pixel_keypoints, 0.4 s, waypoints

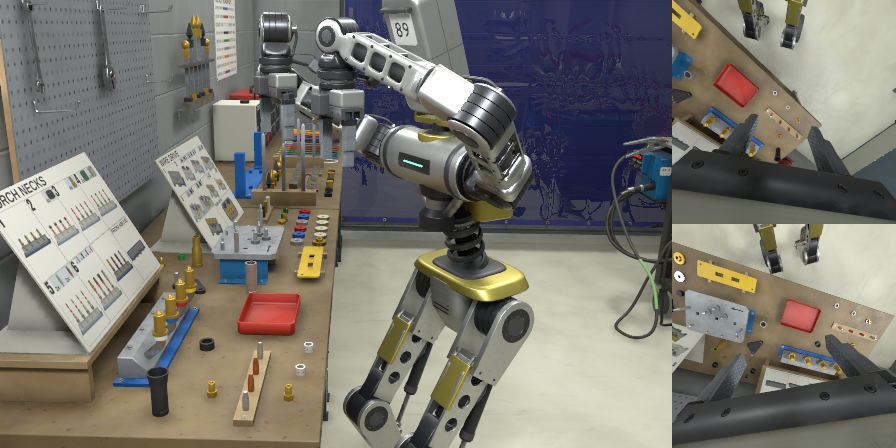R -126 -200 1399, -1 96 29, 47 26 -84, 110. L 1 -122 1181, -1 96 29, 48 26 -84, 70. Base. Camera 618, 1 -96 -29

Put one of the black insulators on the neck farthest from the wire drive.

R440273500 L447399530462500544441487522
